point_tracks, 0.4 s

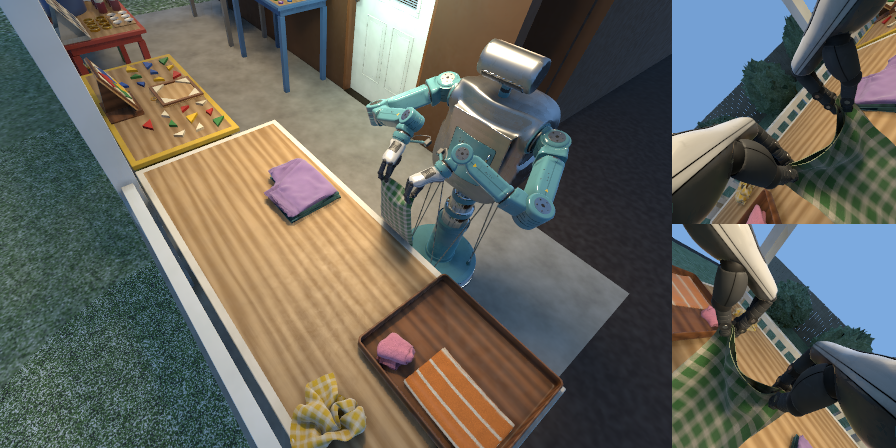R 182 -168 1274, -19 76 63, -58 43 -69, 0, tips 15 36 126, 22 50 125, 3 49 127. L 254 -89 1213, -26 68 68, 90 -10 43, 0, tips 16 -40 125, 20 -53 126, 4 -49 126. Base. Camera 1970, 4 -64 -77
0: (394.5, 147.9, 1.199)
1: (386.1, 176.2, 1.281)
2: (383.5, 178.0, 1.267)
3: (0.015, 0.036, 0.126)
4: (0.022, 0.050, 0.125)
5: (0.003, 0.049, 0.127)
10: (422.8, 170.3, 1.131)
11: (410.4, 197.2, 1.218)
12: (405.8, 197.6, 1.209)
13: (0.016, -0.040, 0.125)
14: (0.020, -0.053, 0.126)
15: (0.004, -0.049, 0.126)
base: (0.000, 0.000, 0.000)

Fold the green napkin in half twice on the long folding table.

0: (384.1, 157.9, 1.201)
1: (376.1, 186.0, 1.281)
2: (373.4, 187.9, 1.266)
3: (0.017, 0.058, 0.118)
4: (0.020, 0.036, 0.119)
5: (0.005, 0.041, 0.122)
10: (412.4, 181.2, 1.132)
11: (400.1, 207.5, 1.217)
12: (395.3, 207.9, 1.207)
13: (0.017, -0.059, 0.118)
14: (0.020, -0.040, 0.121)
15: (0.005, -0.043, 0.123)
